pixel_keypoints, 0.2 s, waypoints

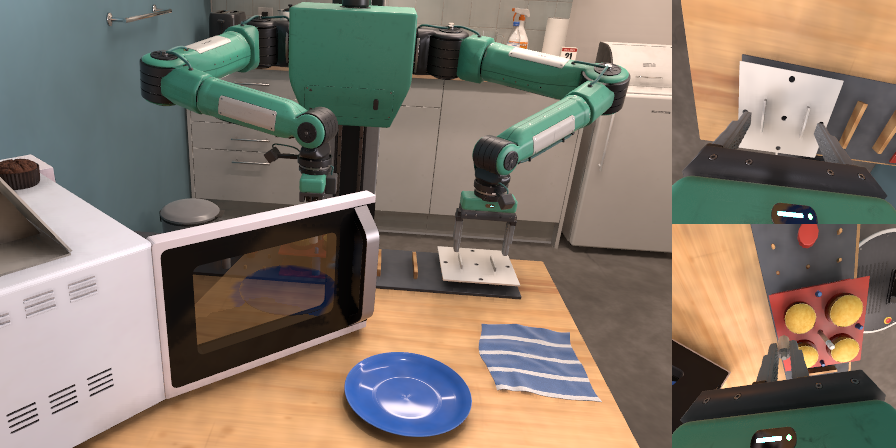R -47 3 1241, -4 91 41, 8 -41 91, 17. L 315 51 1295, -5 92 40, -100 -8 5, 94. Base. Camera 634, 4 -91 -41

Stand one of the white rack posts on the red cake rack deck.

R480422500478506507479500494 L651457500 B500500500
